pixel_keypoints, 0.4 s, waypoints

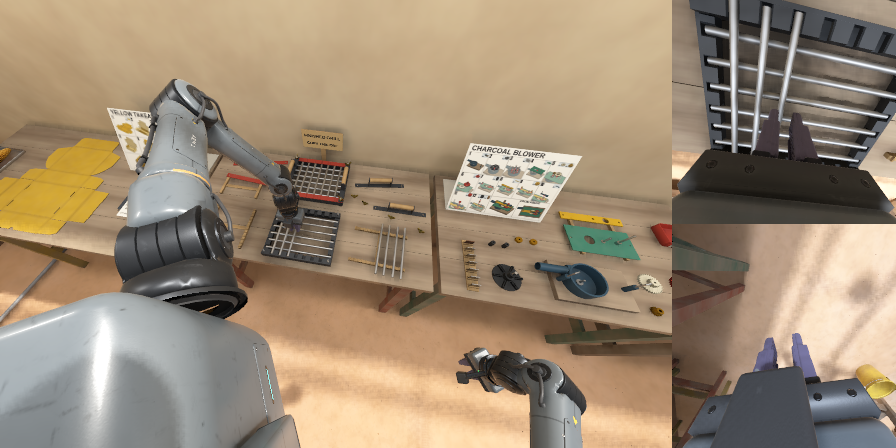R 414 450 704, 0 50 86, 37 80 -47, 24. L -172 16 941, 0 50 87, 98 15 -9, 17. Base. Head 68 60. Camera 1710, 0 -50 -87

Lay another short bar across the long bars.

R652715500 L493489474500513476488510478 B500500500
